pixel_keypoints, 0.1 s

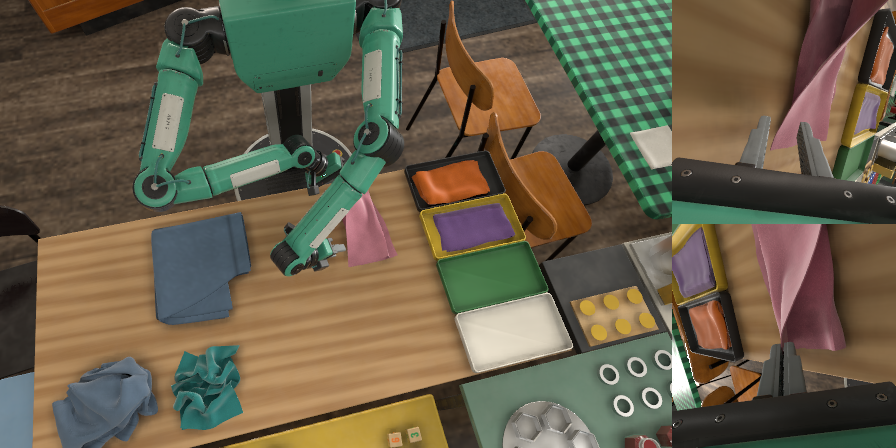R 28 -116 1366, 61 37 70, -78 42 46, 2. L 2 79 1337, 60 -4 80, 71 -43 -56, 30. Base. Camera 1293, 3 -41 -91

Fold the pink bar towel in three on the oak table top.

R483413500512437498504444501 L474540508506528508494539508 B500500500
